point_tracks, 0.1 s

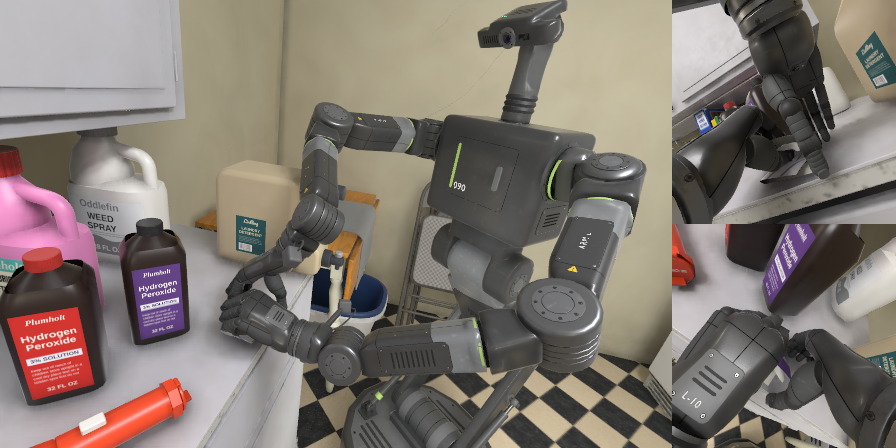R -147 169 654, -6 94 35, -99 -10 11, 70, tips 15 4 125, 21 89 125, 4 90 125, -12 90 122, -28 92 108. L -190 171 619, -81 31 50, 48 83 27, 0, tips 15 -36 125, 16 -57 126, 6 -44 74, -10 -42 64, -22 -39 58. Camera 1349, 11 -92 -38
0: (256.6, 254.8, 0.613)
1: (280.8, 314.6, 0.649)
2: (235.5, 308.5, 0.659)
3: (0.015, 0.004, 0.125)
4: (0.021, 0.089, 0.125)
5: (0.004, 0.090, 0.125)
6: (-0.012, 0.090, 0.122)
7: (-0.028, 0.092, 0.108)
10: (278.0, 305.0, 0.559)
11: (233.1, 321.4, 0.622)
12: (226.8, 313.0, 0.617)
13: (0.015, -0.036, 0.125)
14: (0.016, -0.057, 0.126)
15: (0.006, -0.044, 0.074)
16: (-0.010, -0.042, 0.064)
17: (-0.022, -0.039, 0.058)

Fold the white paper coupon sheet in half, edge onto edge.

0: (256.6, 255.8, 0.614)
1: (281.0, 315.3, 0.650)
2: (236.4, 309.5, 0.661)
4: (0.021, 0.087, 0.125)
5: (0.005, 0.089, 0.125)
6: (-0.012, 0.089, 0.122)
10: (290.1, 301.4, 0.564)
11: (242.7, 322.8, 0.620)
12: (235.1, 310.9, 0.615)
13: (0.015, -0.030, 0.125)
14: (0.015, -0.063, 0.126)
15: (0.006, -0.043, 0.074)
16: (-0.010, -0.042, 0.065)
17: (-0.021, -0.040, 0.059)
